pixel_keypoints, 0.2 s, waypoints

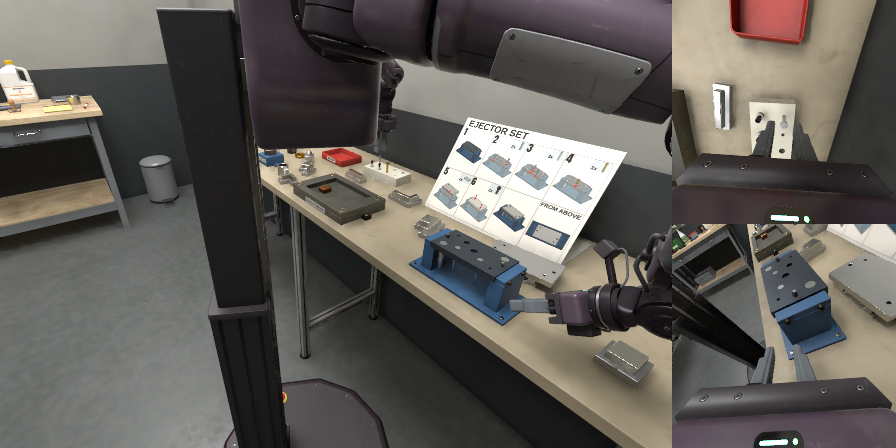R 344 149 642, -50 18 85, 86 4 50, 26. L 172 -292 1355, 0 87 49, 79 -30 53, 26. Base. Camera 510, 1 -87 -49

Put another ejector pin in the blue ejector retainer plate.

R759622500 L545341502 B500500500
